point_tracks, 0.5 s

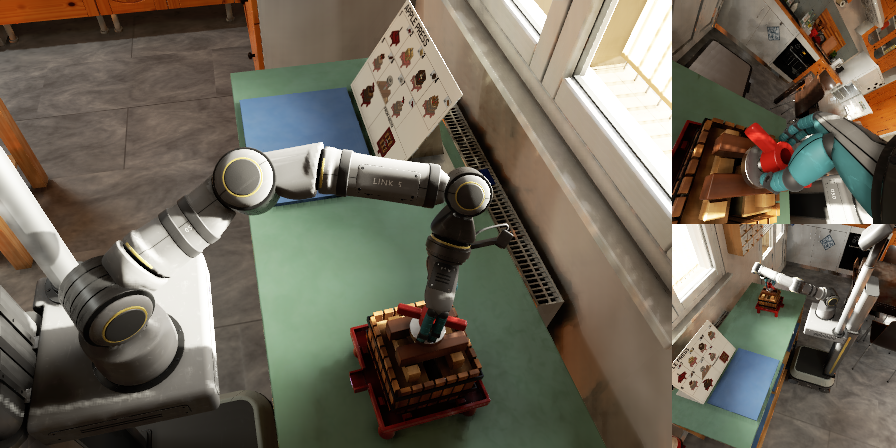R 152 151 833, -7 62 78, -32 73 -60, 49, tips 13 9 104, 18 70 105, 3 70 105. Base. Camera 987, 1 -63 -78
0: (449.0, 277.8, 0.738)
1: (435.5, 300.7, 0.853)
2: (426.5, 337.2, 0.812)
3: (0.013, 0.009, 0.104)
4: (0.018, 0.070, 0.105)
5: (0.003, 0.070, 0.105)
base: (0.000, 0.000, 0.000)

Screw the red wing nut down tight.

0: (453.2, 267.6, 0.715)
1: (438.3, 291.8, 0.830)
2: (429.9, 329.6, 0.788)
